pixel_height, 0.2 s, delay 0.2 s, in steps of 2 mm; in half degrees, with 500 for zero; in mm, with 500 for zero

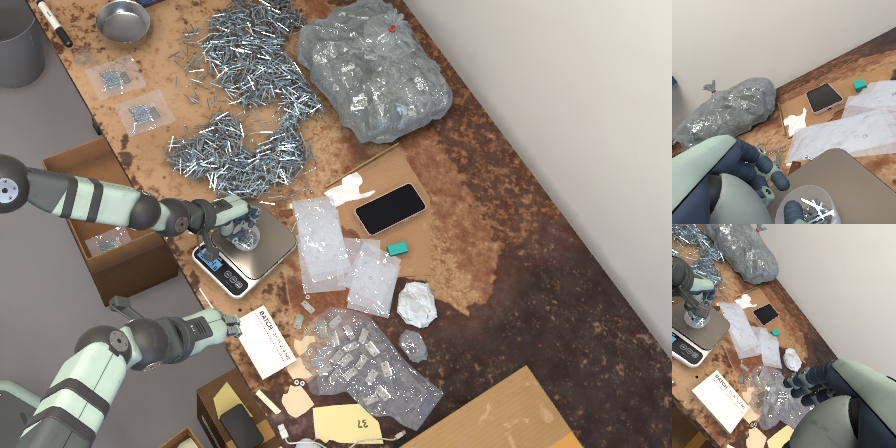R -20 1251 346, 0 100 0, 85 0 53, 81, tips 13 -10 103, 18 89 104, 3 89 105, -11 90 102. L 50 1460 621, 40 91 -13, -64 18 -75, 5, tips 14 -27 90, 15 -52 92, 5 -37 62, -8 -33 55. Camera 2278, 14 90 40, 99 -15 0

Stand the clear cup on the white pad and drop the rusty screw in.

R201336513500500500500 L245229411481476491499t500500500i500500500m500500500r500500499
